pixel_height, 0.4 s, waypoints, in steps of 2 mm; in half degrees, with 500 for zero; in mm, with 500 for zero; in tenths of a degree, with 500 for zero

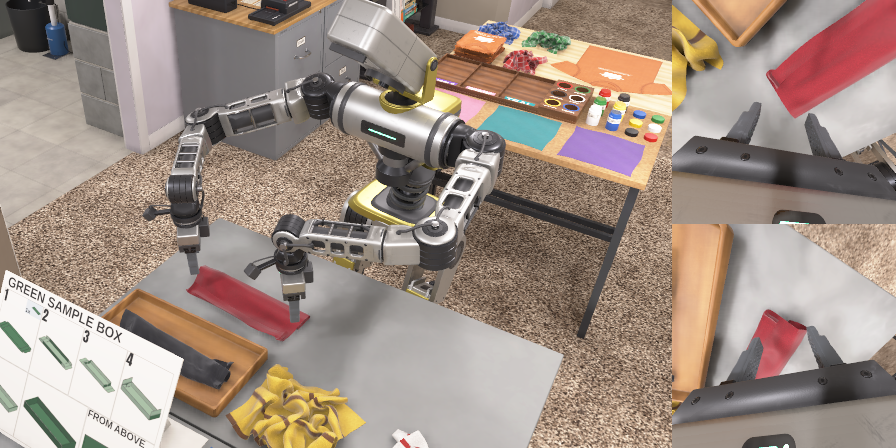R -283 1049 1260, 4 100 7, -15 -6 99, 63. L -44 1050 1115, 4 100 6, -15 -6 99, 62. Base. Camera 1952, 3 59 80, 100 -5 0

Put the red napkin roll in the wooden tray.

R200257450495548505506 L294299449496548505506 B500500500
